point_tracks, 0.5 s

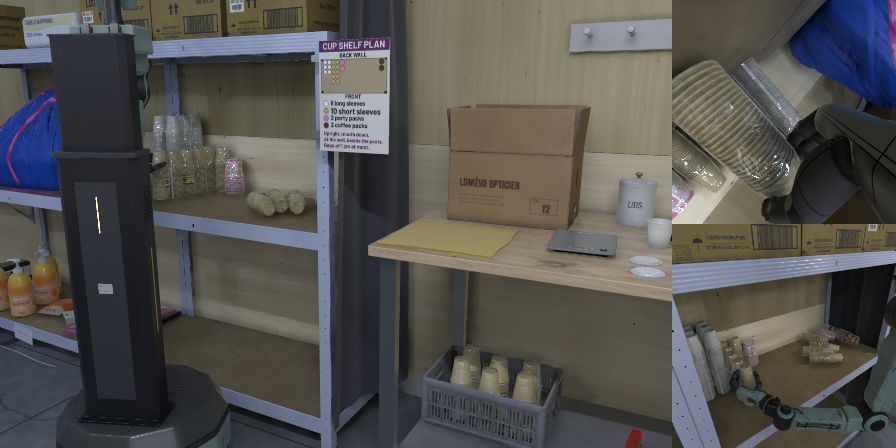R -763 -261 2565, 78 -38 50, -59 -17 79, 55, tips 19 19 148, 27 95 150, 5 92 150, -16 89 146. Base. Camera 1326, -1 -97 -23
0: (131.9, 171.8, 2.505)
1: (161.5, 163.4, 2.535)
2: (155.4, 161.8, 2.595)
3: (0.019, 0.019, 0.148)
4: (0.027, 0.095, 0.150)
5: (0.005, 0.092, 0.150)
6: (-0.016, 0.089, 0.146)
base: (0.000, 0.000, 0.000)

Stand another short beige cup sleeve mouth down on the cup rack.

0: (132.2, 173.2, 2.516)
1: (161.0, 164.4, 2.551)
2: (156.1, 163.2, 2.599)
3: (0.020, 0.060, 0.137)
4: (0.026, 0.070, 0.145)
5: (0.006, 0.079, 0.147)
6: (-0.016, 0.084, 0.145)
